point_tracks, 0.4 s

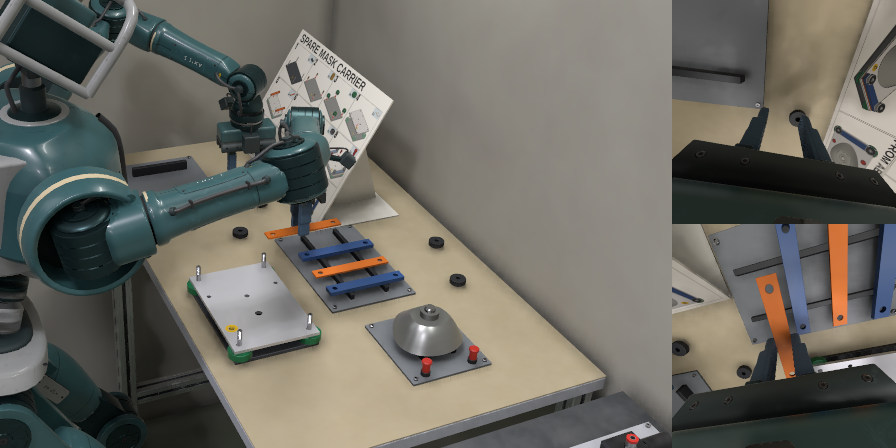R -67 2 1834, -5 85 52, 43 49 -76, 21. L -186 -95 2002, -7 86 51, 94 -12 33, 42. Base. Camera 1002, 6 -86 -50
0: (301.6, 167.6, 1.772)
1: (294.8, 218.9, 1.850)
2: (303.7, 229.5, 1.819)
10: (245.5, 123.4, 1.941)
11: (259.0, 175.2, 2.012)
12: (229.5, 178.5, 1.992)
base: (0.000, 0.000, 0.000)

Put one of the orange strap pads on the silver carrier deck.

0: (262.0, 174.9, 1.681)
1: (258.5, 231.7, 1.750)
2: (262.9, 237.3, 1.734)
10: (245.4, 123.4, 1.941)
11: (259.0, 175.2, 2.012)
12: (229.5, 178.4, 1.992)
